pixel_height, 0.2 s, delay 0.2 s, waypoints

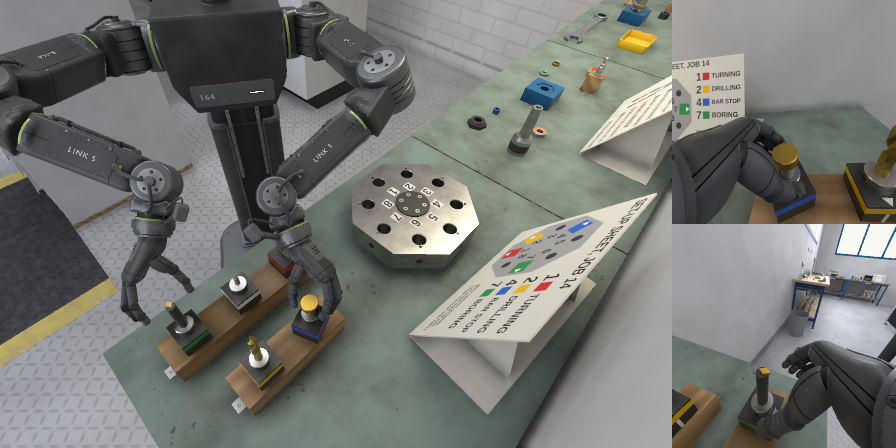R -280 557 285, 40 83 -39, -70 0 -71, 68, tips 13 -1 104, 18 80 105, 3 80 105, -10 80 102, -24 81 89. L -42 584 291, -16 82 -56, -92 8 39, 43, tips 13 -12 105, 17 -67 106, 3 -67 105, -11 -68 102, -23 -69 92. Base. Camera 720, 1 77 64, 100 -1 0

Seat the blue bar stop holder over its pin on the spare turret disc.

R166301163500500500501t500499500m500502500r500500500l500500500 L308307134500500500487t500494500i500508500m500508500r500508500l500505500 B500501499
